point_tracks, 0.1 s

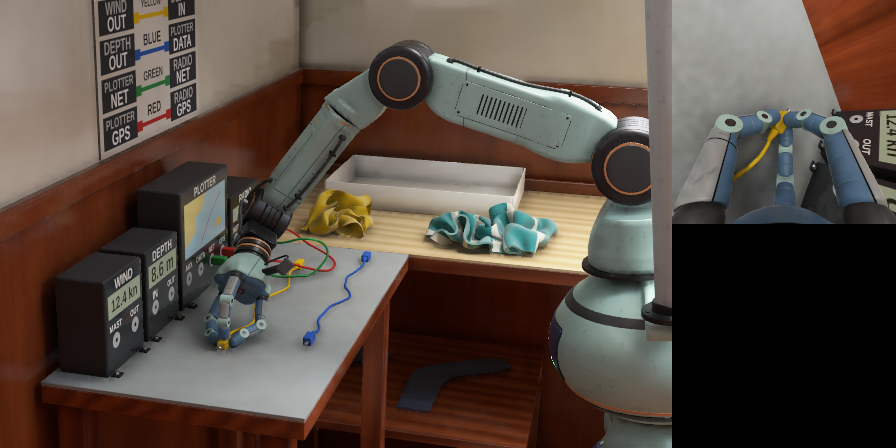R -174 178 1664, -21 77 -60, -90 -39 -19, 8, tips 0 -13 145, 7 4 143, -12 10 146. Base. Camera 1487, 2 -96 -29
0: (244.5, 274.6, 1.735)
1: (232.8, 338.9, 1.666)
2: (216.3, 332.3, 1.661)
3: (0.000, -0.013, 0.145)
4: (0.007, 0.004, 0.143)
5: (-0.012, 0.010, 0.146)
base: (0.000, 0.000, 0.000)

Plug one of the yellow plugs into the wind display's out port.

0: (244.5, 275.1, 1.736)
1: (230.4, 338.6, 1.666)
2: (218.8, 333.9, 1.662)
3: (0.000, -0.004, 0.140)
4: (0.000, 0.000, 0.138)
5: (0.000, -0.001, 0.138)
